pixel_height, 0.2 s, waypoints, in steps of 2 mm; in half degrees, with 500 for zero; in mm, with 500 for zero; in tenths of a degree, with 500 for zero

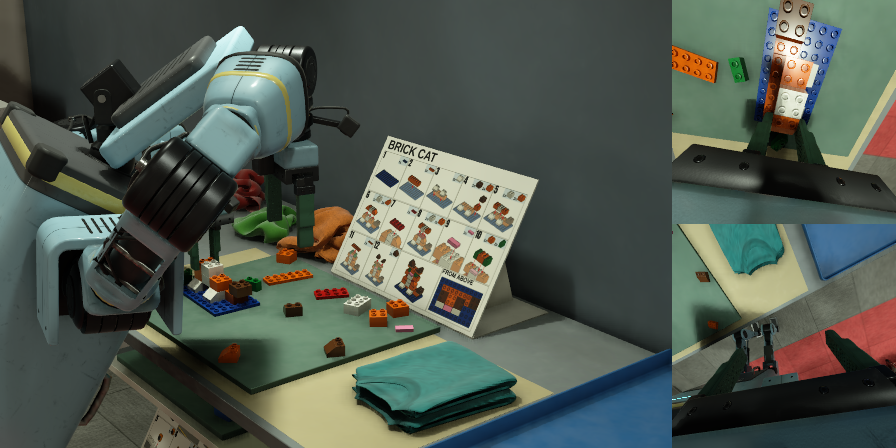R -70 474 1436, 0 100 0, 38 0 -92, 110. L -263 740 2025, 0 100 0, -84 0 -55, 31. Base. Camera 1613, 0 31 95, 100 1 0

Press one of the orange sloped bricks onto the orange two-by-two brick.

R289223570 L204260436500498500507 B499500500
